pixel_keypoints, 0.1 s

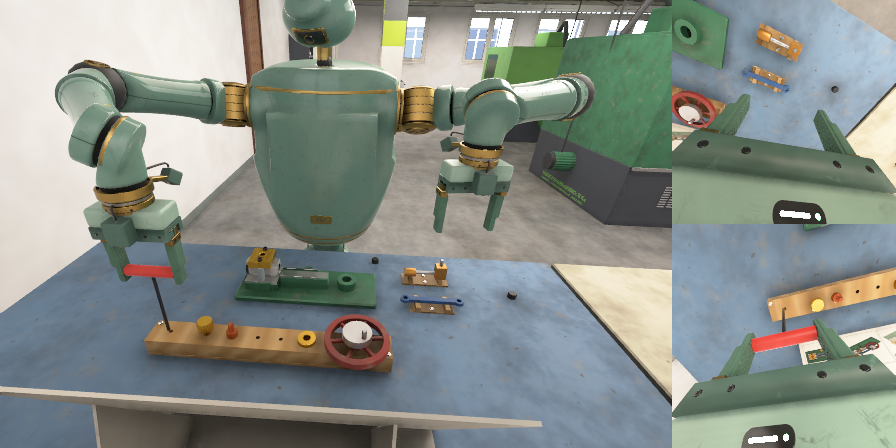R -289 78 517, -1 88 48, 100 4 -6, 79. L 243 0 623, -2 89 46, 100 -3 9, 90. Base. Camera 473, 2 -89 -46

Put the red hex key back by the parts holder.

R297473502291573501346577502 L639407500 B500500500
